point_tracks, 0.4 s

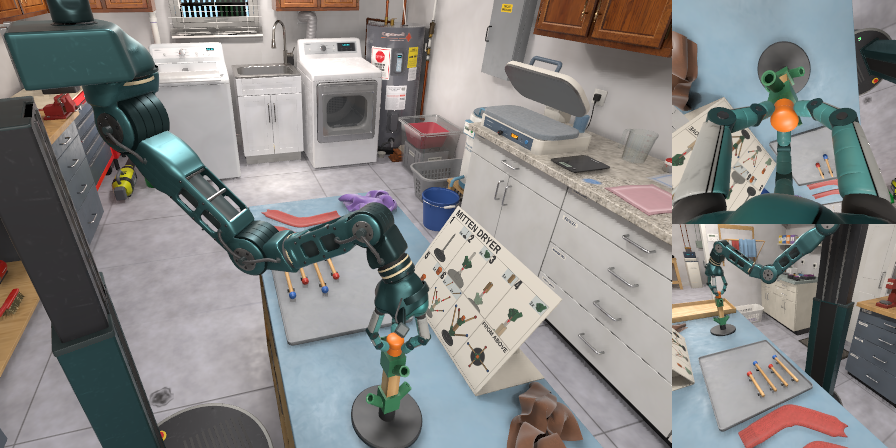R 113 222 771, -1 85 52, -79 -32 52, 28, tips 0 -21 152, 19 11 152, -21 12 152. Base. Camera 834, 1 -85 -52
0: (400.5, 291.3, 0.708)
1: (405.9, 345.8, 0.758)
2: (383.8, 333.8, 0.783)
3: (0.000, -0.021, 0.152)
4: (0.019, 0.011, 0.152)
5: (-0.021, 0.012, 0.152)
base: (0.000, 0.000, 0.000)

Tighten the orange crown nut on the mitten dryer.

0: (400.4, 292.4, 0.710)
1: (401.2, 345.8, 0.762)
2: (388.3, 335.8, 0.782)
3: (0.000, -0.008, 0.146)
4: (0.001, 0.000, 0.142)
5: (-0.002, 0.001, 0.142)
